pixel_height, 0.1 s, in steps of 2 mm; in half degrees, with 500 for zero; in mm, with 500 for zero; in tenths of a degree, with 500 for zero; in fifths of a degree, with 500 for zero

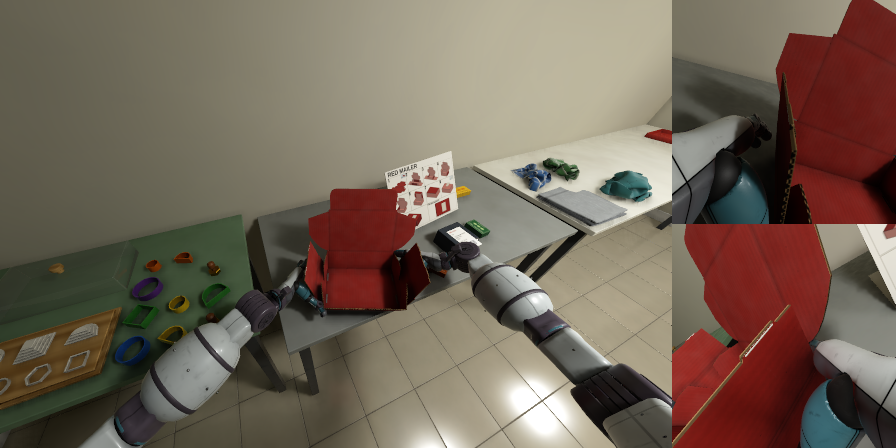R 218 693 478, -75 41 -51, -49 17 85, 119, tips 14 -9 151, 30 160 130, 6 161 132. L -48 690 436, 80 58 14, 21 -5 -98, 119, tips 21 45 129, 30 -160 130, 6 -161 132. Base. Head 0 42. Camera 1515, 0 67 74, 100 0 0

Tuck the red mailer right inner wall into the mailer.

R394276411500500500500t514499501i500499500m500500500 L322284412t502498501i500500500m500500500 B500500500
